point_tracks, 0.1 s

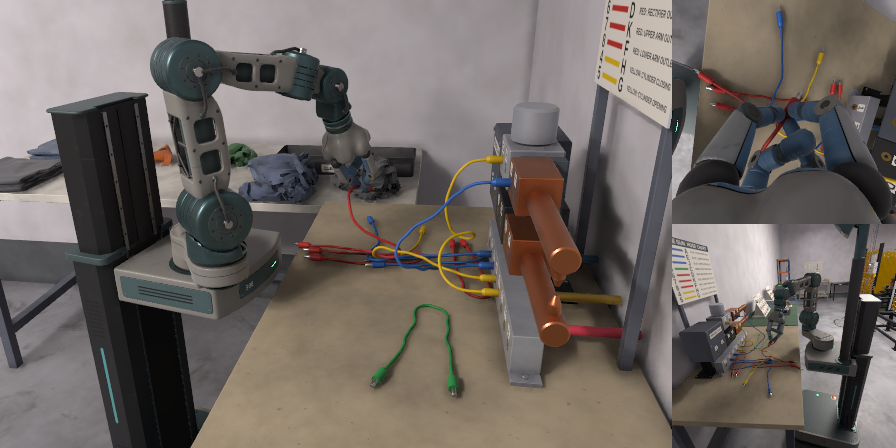R 54 -92 1305, 29 70 65, 77 23 -60, 3, tips 0 -11 158, 21 0 157, 0 11 157, 23 0 98. Base. Camera 601, -2 -93 -38
0: (344.1, 139.9, 1.227)
1: (355.1, 181.3, 1.312)
2: (363.2, 183.2, 1.298)
3: (0.000, -0.011, 0.158)
4: (0.021, 0.000, 0.157)
5: (0.000, 0.011, 0.157)
6: (0.023, 0.000, 0.098)
base: (0.000, 0.000, 0.000)

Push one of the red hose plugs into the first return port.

0: (335.9, 146.9, 1.193)
1: (350.1, 189.8, 1.273)
2: (356.6, 191.9, 1.260)
3: (0.000, 0.002, 0.151)
4: (0.016, 0.000, 0.155)
5: (0.000, -0.001, 0.151)
6: (0.023, 0.000, 0.099)
